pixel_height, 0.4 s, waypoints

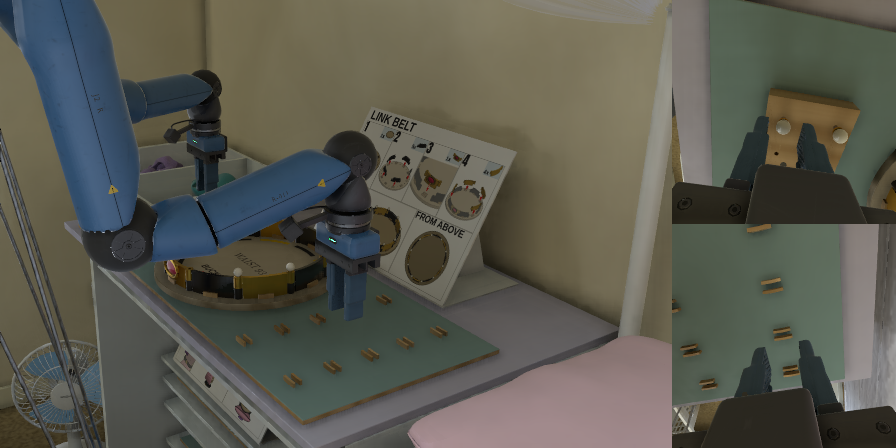R 25 536 1114, 0 100 0, 56 0 -83, 30. L -275 576 1789, 0 100 0, 56 0 -83, 30. Base. Camera 648, 1 34 94, 100 -2 0

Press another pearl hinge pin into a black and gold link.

L206193055500500500500 B500500500
